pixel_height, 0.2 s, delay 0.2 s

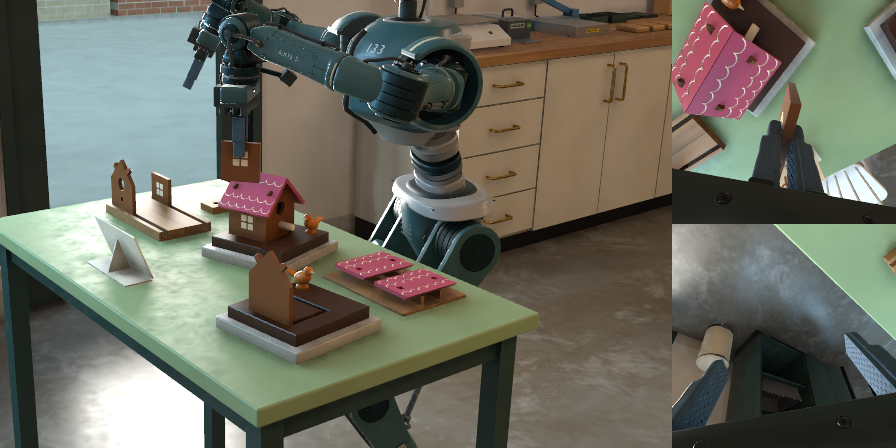R -326 438 2381, -42 91 -1, 2 0 -100, 110. L -159 453 1785, -1 100 0, -14 0 -99, 7. Base. Camera 678, 1 31 95, 100 -3 0

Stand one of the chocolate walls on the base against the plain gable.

R190077241 L264172207500466499493
